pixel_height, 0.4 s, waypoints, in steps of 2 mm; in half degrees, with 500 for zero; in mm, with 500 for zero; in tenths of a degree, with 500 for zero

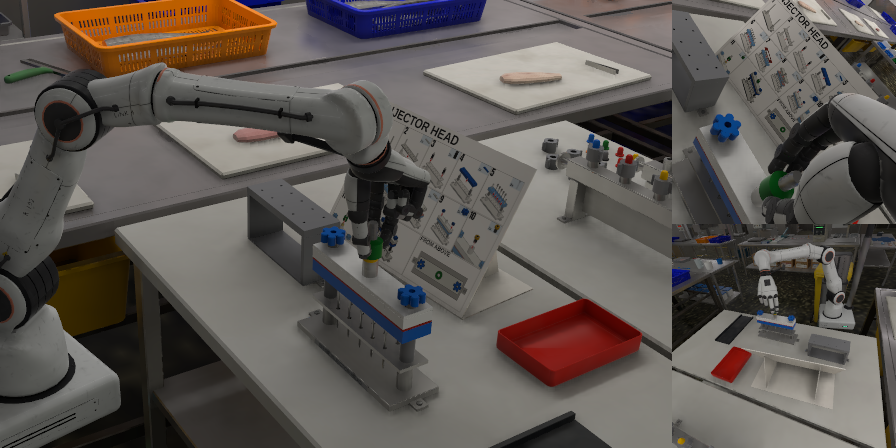R 84 733 1358, 0 100 0, 45 0 89, 24, tips 21 41 176, 33 86 178, 8 88 178, -14 61 80, -31 60 72. Base. Camera 1811, 2 46 89, 100 -4 0

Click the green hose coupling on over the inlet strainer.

R370236542500500500485t503528491i498485495m499486494r500500500l500500500 B500500500
